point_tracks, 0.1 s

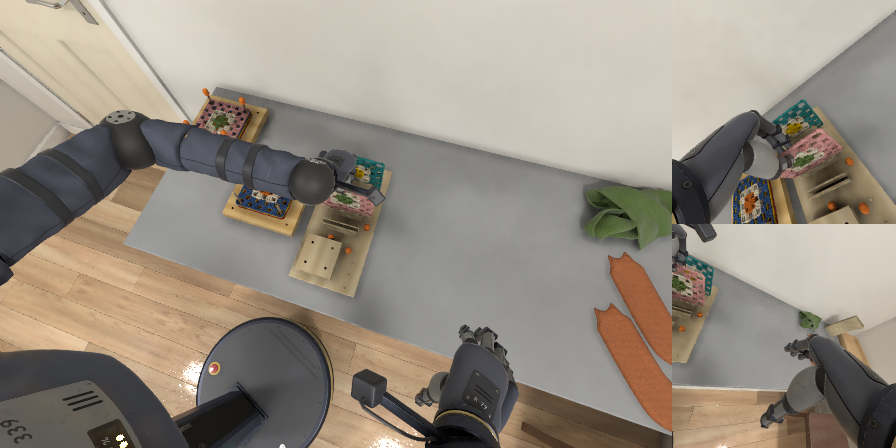R 158 202 436, 5 35 93, 67 -71 23, 96, tips 15 -12 123, 21 106 124, 4 106 125, -13 107 122, -28 104 102. L 19 -87 693, 5 35 94, -32 89 -32, 1, tips 15 -37 124, 23 -54 125, 5 -53 125, -9 -40 59, -21 -39 53. Base. Camera 794, -5 -35 -93
0: (478.4, 373.3, 0.324)
1: (421.1, 398.1, 0.423)
2: (468.3, 332.2, 0.450)
3: (0.015, -0.012, 0.123)
4: (0.021, 0.106, 0.124)
5: (0.004, 0.106, 0.125)
6: (-0.013, 0.107, 0.122)
7: (-0.028, 0.104, 0.102)
10: (341.9, 155.5, 0.581)
11: (342.0, 188.8, 0.690)
12: (344.9, 180.8, 0.697)
13: (0.015, -0.037, 0.124)
14: (0.023, -0.054, 0.125)
15: (0.005, -0.053, 0.125)
16: (-0.009, -0.040, 0.059)
17: (-0.021, -0.039, 0.053)
base: (0.000, 0.000, 0.000)

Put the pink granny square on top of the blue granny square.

0: (478.3, 373.7, 0.324)
1: (421.0, 398.4, 0.422)
2: (468.3, 332.4, 0.449)
10: (335.0, 137.4, 0.536)
11: (336.3, 175.8, 0.646)
12: (339.2, 168.0, 0.652)
13: (0.017, -0.057, 0.116)
14: (0.022, -0.045, 0.121)
15: (0.005, -0.043, 0.120)
16: (-0.010, -0.040, 0.058)
17: (-0.021, -0.040, 0.051)
